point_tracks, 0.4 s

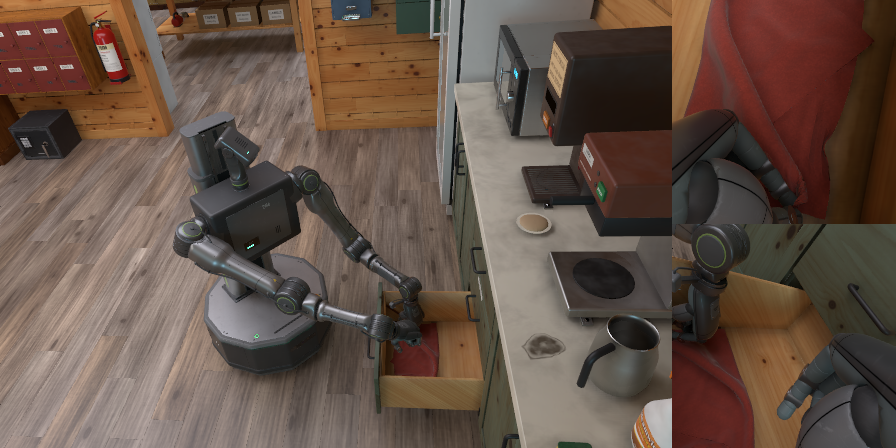R 257 452 1851, 13 78 62, 79 -46 40, 17, tips 18 31 148, 18 80 149, 8 52 89, -12 48 78, -25 47 71. L 295 449 2237, -32 38 87, -59 -80 14, 0, tips 18 -47 148, 20 -64 150, 8 -53 78, -12 -49 69, -26 -49 63. Camera 1947, -10 -77 -63
0: (402.4, 323.4, 1.777)
1: (400.3, 347.1, 1.843)
2: (407.7, 341.6, 1.858)
3: (0.018, 0.031, 0.148)
4: (0.018, 0.080, 0.149)
5: (0.008, 0.052, 0.089)
6: (-0.012, 0.048, 0.078)
7: (-0.025, 0.047, 0.071)
10: (412.5, 316.7, 2.133)
11: (399.1, 320.7, 2.239)
12: (401.8, 324.4, 2.236)
13: (0.018, -0.047, 0.148)
14: (0.020, -0.064, 0.150)
15: (0.008, -0.053, 0.078)
16: (-0.012, -0.049, 0.069)
17: (-0.026, -0.049, 0.063)

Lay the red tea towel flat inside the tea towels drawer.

0: (402.3, 323.4, 1.777)
1: (400.3, 347.2, 1.843)
2: (407.7, 341.6, 1.858)
4: (0.018, 0.081, 0.149)
6: (-0.012, 0.047, 0.078)
10: (412.5, 316.7, 2.133)
11: (398.5, 319.9, 2.239)
12: (402.4, 325.2, 2.236)
13: (0.018, -0.038, 0.148)
14: (0.018, -0.074, 0.149)
15: (0.008, -0.053, 0.085)
16: (-0.012, -0.047, 0.078)
17: (-0.025, -0.047, 0.069)
